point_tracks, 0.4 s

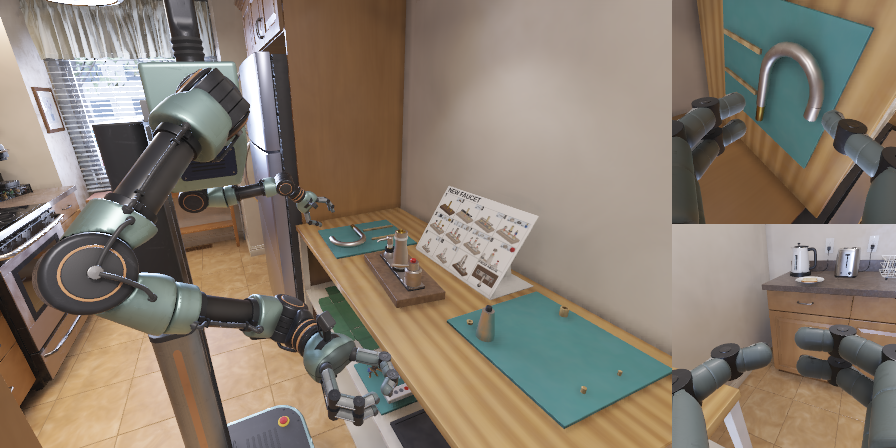R 67 246 449, 69 30 -66, -72 28 -63, 16, tips 0 -17 130, 12 16 130, -12 16 130. L -47 -31 1344, 62 50 60, -59 80 -6, 60, tips 0 39 145, 12 -38 147, -12 -38 146. Base. Camera 1498, -5 -93 -37
0: (325.6, 351.6, 0.529)
1: (391.4, 392.0, 0.461)
2: (375.1, 408.3, 0.438)
3: (0.000, -0.017, 0.130)
4: (0.012, 0.016, 0.130)
5: (-0.012, 0.016, 0.130)
10: (304.2, 199.8, 1.272)
11: (318.0, 223.2, 1.342)
12: (329.5, 207.7, 1.347)
13: (0.000, 0.039, 0.145)
14: (0.012, -0.038, 0.147)
15: (-0.012, -0.038, 0.146)
base: (0.000, 0.000, 0.000)

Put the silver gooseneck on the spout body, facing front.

0: (326.6, 352.3, 0.528)
1: (392.6, 393.0, 0.460)
2: (376.2, 409.5, 0.438)
3: (0.000, -0.018, 0.130)
10: (304.5, 199.8, 1.271)
11: (318.3, 223.2, 1.341)
12: (329.8, 207.8, 1.346)
base: (0.016, 0.068, -0.193)
